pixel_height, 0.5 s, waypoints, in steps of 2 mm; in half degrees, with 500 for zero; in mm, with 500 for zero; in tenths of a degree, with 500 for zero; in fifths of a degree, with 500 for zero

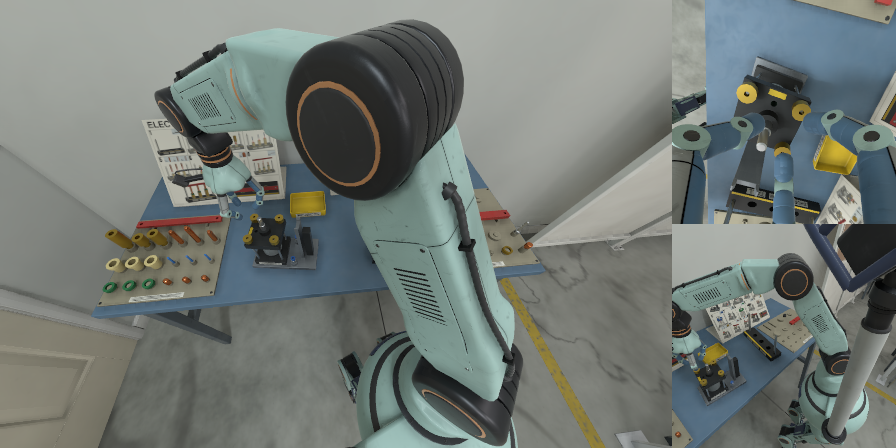R -236 439 368, 0 100 -1, 21 1 98, 38, tips 0 -27 146, 24 13 147, -24 14 147. Base. Head -24 54. Camera 1520, 0 81 58, 100 0 0

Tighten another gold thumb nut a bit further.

R245201540500461500501t500499500i501499500m500500500 B500500500
